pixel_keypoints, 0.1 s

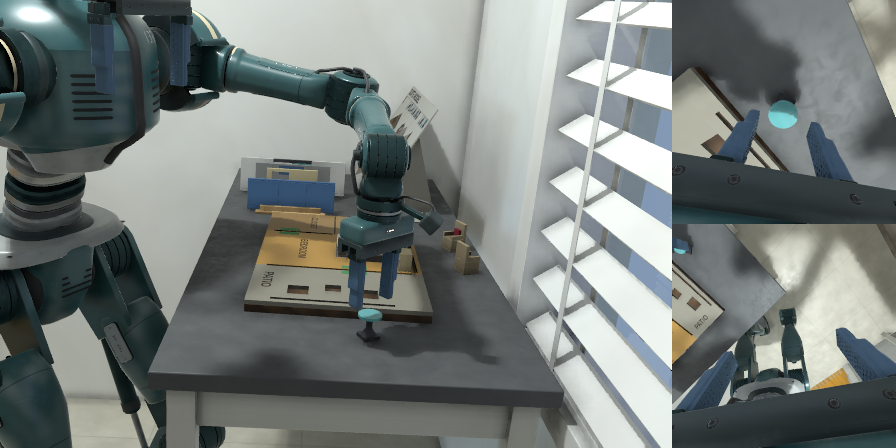R -225 -170 831, -7 95 31, -48 24 -84, 110. L 52 104 1048, -7 95 31, -73 16 -67, 54. Base. Camera 487, 7 -95 -31

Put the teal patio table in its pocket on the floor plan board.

L541492501
